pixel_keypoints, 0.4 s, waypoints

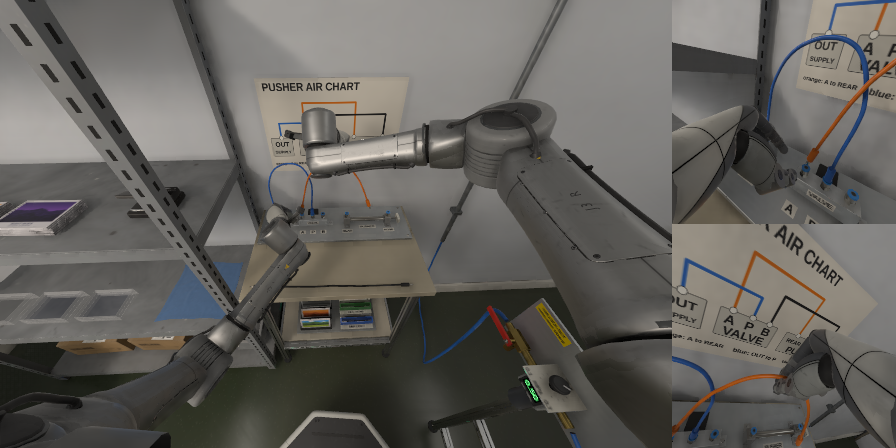R -9 -201 727, 1 49 87, 39 -80 45, 0, tips 18 45 135, 19 56 136, 7 48 68, -11 47 60. L -161 -35 837, 35 3 94, 77 56 -31, 15, tips 15 -29 134, 17 -72 136, 7 -47 80, -11 -43 71. Base. Head 3 44. Camera 669, 0 -72 -70

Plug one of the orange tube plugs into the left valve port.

R495359500t502515495i501485494m500500500r500500500 L437481500460489498452480502t500500501i500500500m500500501r500500501 B500500500
